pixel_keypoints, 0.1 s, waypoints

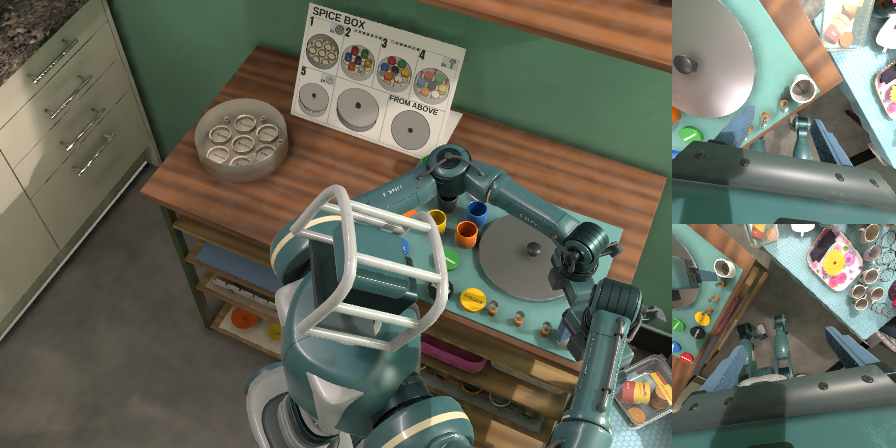R 414 235 1306, 4 58 81, 41 73 -54, 110. L 464 154 1595, 4 58 82, 19 80 -57, 78. Base. Camera 2348, -4 -58 -81

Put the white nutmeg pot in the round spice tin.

R762658500 L747589509743665508728603508 B500500500
